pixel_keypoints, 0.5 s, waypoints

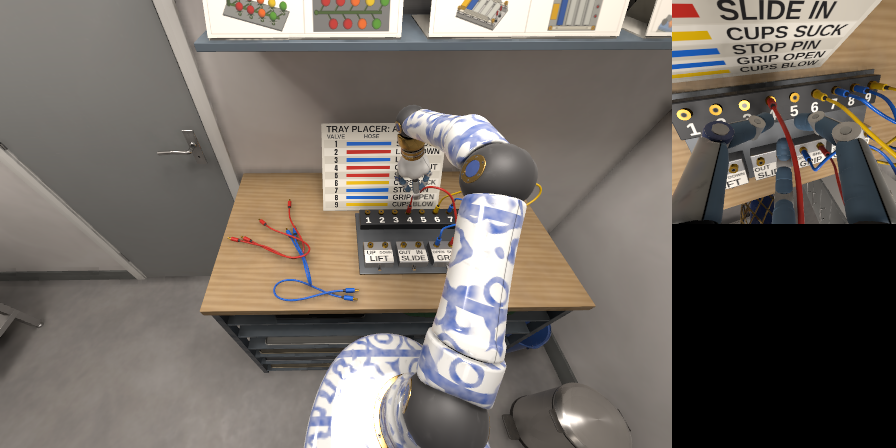R 248 -107 851, 26 56 78, 81 31 -49, 26, tips 0 -21 147, 18 11 146, -18 11 147. Base. Head 0 50. Camera 735, 0 -64 -77

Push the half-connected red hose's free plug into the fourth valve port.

R570380444560425453576434449t500498500i502500500m498501500 B500500500
